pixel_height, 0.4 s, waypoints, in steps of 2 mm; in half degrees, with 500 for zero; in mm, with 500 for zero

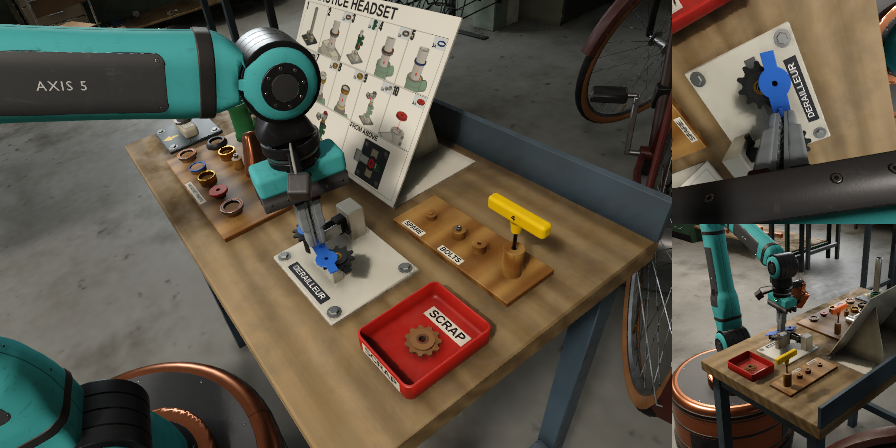R -93 408 472, 1 100 -4, -92 0 -39, 3. Camera 1291, -10 64 76, 99 15 0

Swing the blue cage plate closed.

R318231442500479500498
